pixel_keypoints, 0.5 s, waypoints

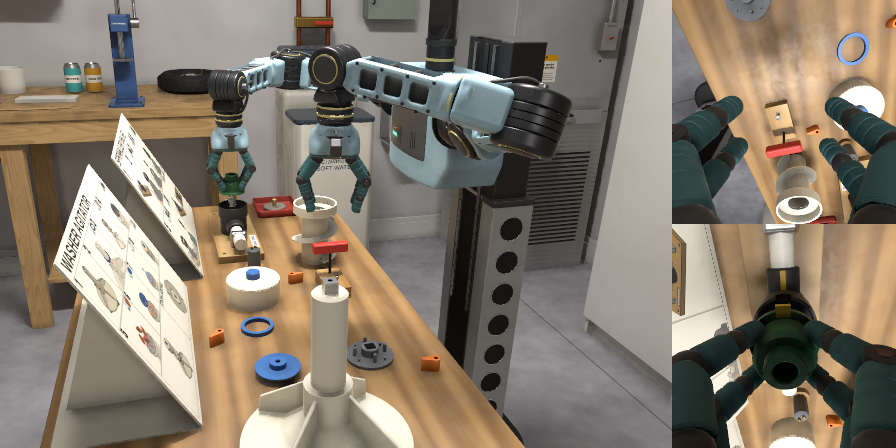R -241 -96 1399, -3 93 37, 97 -6 22, 27, tips 19 -21 130, 19 22 131, -19 22 131, -19 -20 131. L -5 -39 1024, -2 93 37, -100 -1 -3, 59, tips 19 38 131, 19 -38 131, -19 -38 131, -19 38 131. Base. Camera 568, 2 -93 -37

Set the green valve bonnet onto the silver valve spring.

R393368502389443503402443501t499512496i501479492m501480492r501519492 L498360500472464500521464500t500500500i500500500m500500500r500500500 B500500500
